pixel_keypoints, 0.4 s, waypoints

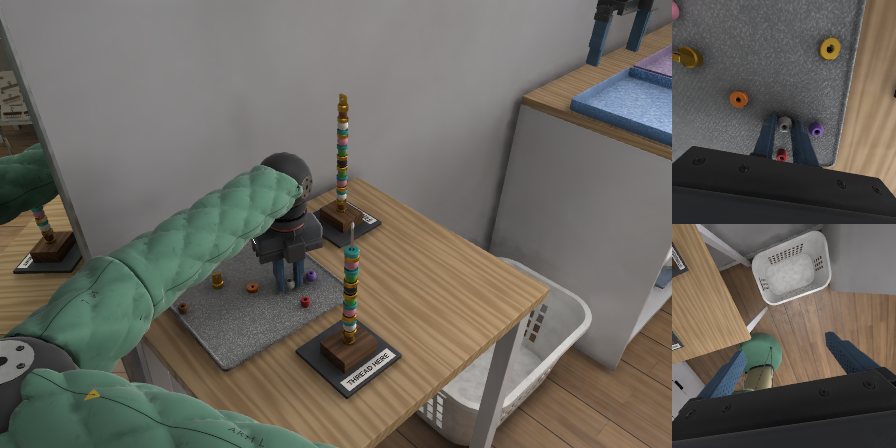R 478 -298 990, -1 80 60, 80 -35 49, 110. L -83 100 1019, -1 81 59, 91 -24 34, 21. Base. Camera 712, 1 -80 -60

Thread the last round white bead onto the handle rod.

R798137500753252500796229500 L450502499463578499443587500 B500500500
